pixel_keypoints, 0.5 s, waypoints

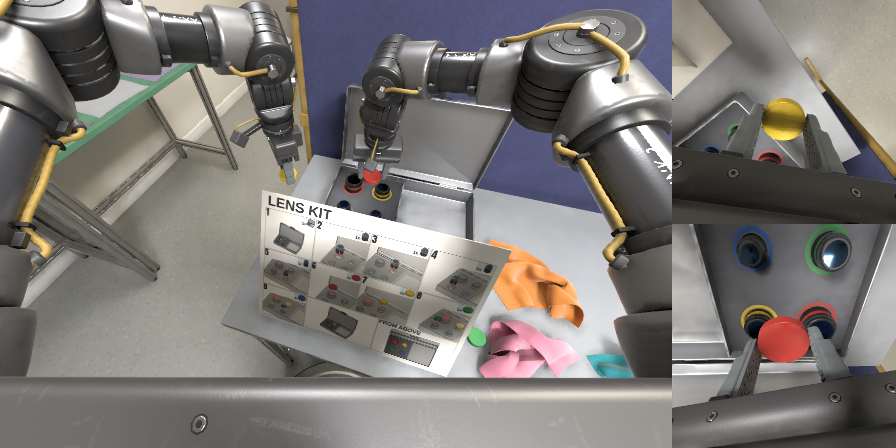R 97 -135 684, 1 44 90, -100 -5 4, 51. L -120 -127 627, 0 58 81, -39 -75 54, 43. Base. Head 0 54. Camera 602, 0 -58 -81

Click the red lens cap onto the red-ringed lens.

R520374576528420564507418566 L442358500447412496453432504 B500500501
